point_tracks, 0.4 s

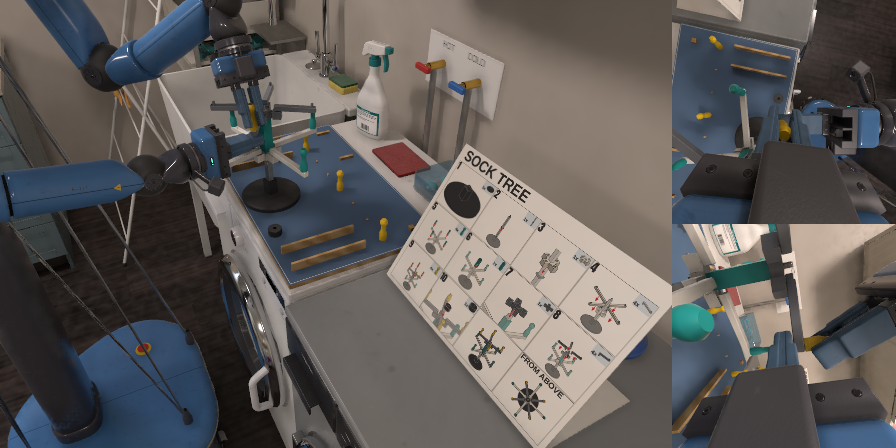R -161 -170 1020, 80 -37 48, 0 -79 -62, 0. L -158 -199 985, 23 95 23, -89 30 -35, 16. Base. Camera 1570, 0 -79 -62
0: (199.0, 156.8, 0.963)
1: (254.9, 142.6, 1.026)
2: (254.0, 133.7, 1.014)
10: (235.9, 56.1, 0.957)
11: (244.2, 121.7, 0.979)
12: (261.6, 117.5, 0.991)
base: (0.000, 0.000, 0.000)

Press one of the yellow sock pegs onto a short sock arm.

0: (199.0, 157.3, 0.964)
1: (255.0, 143.2, 1.027)
2: (254.0, 134.2, 1.015)
10: (235.8, 55.8, 0.957)
11: (240.3, 122.3, 0.976)
12: (265.1, 116.3, 0.993)
